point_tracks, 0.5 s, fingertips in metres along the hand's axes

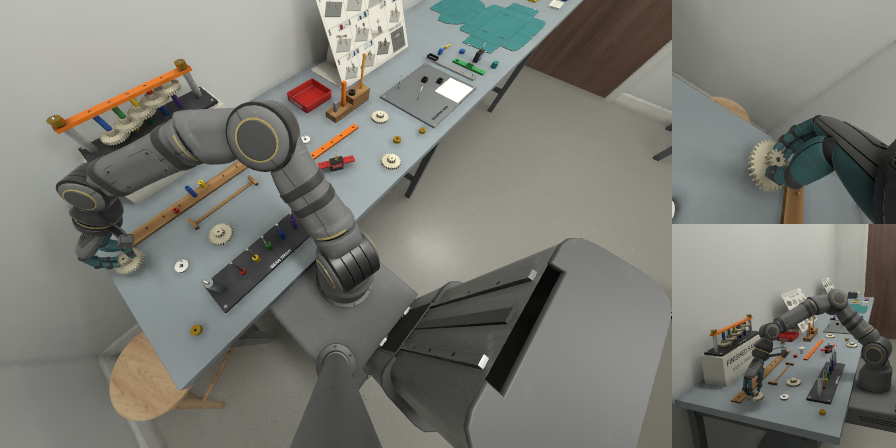R -489 78 514, 0 44 90, -87 44 -22, 19, tips 13 24 104, 20 56 105, 5 55 105. Base. Camera 551, 0 -44 -90
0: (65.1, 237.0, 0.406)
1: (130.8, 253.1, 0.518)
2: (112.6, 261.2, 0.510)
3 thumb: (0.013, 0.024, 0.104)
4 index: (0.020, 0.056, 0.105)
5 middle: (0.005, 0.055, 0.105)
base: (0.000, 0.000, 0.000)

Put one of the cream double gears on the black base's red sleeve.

0: (31.7, 266.4, 0.337)
1: (111.0, 281.8, 0.446)
2: (98.7, 283.0, 0.445)
3 thumb: (0.014, 0.039, 0.100)
4 index: (0.019, 0.049, 0.103)
5 middle: (0.005, 0.048, 0.103)
